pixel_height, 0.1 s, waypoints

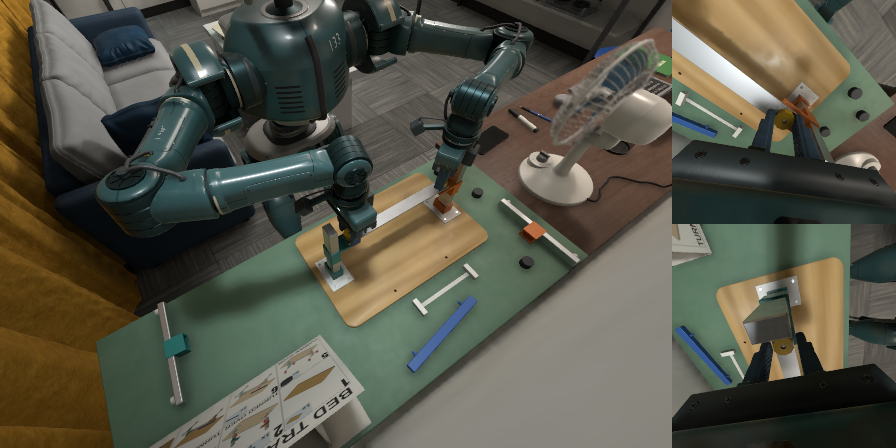R 7 544 336, 1 100 0, -53 0 85, 34. L 226 540 473, -1 100 0, 52 0 86, 25. Base. Camera 697, -3 83 55, 100 4 0

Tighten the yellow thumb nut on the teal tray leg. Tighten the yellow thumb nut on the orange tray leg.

R349232153501499500500 L441179157500500500475 B500500500
